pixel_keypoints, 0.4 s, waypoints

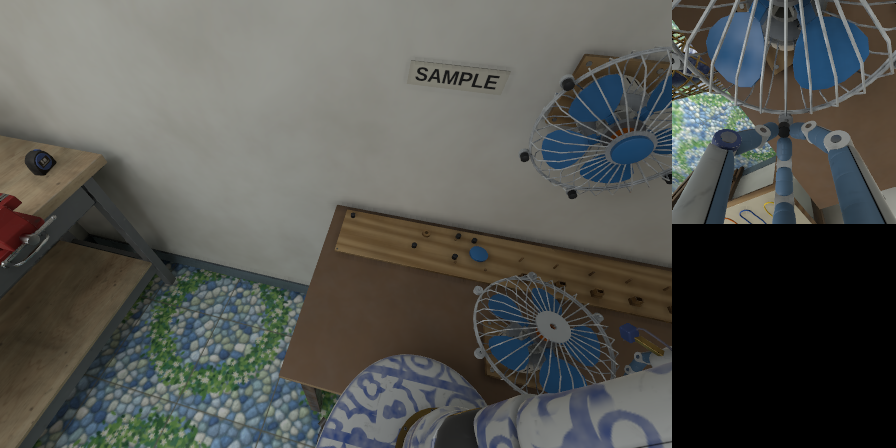R 543 302 562, -4 63 78, 97 -18 19, 10, tips 0 -15 146, 13 8 147, -7 5 144. Base. Camera 1548, 0 -63 -78

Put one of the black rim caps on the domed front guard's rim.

R852718504789746505798741502t500504498i496494498m500500500 B500500500
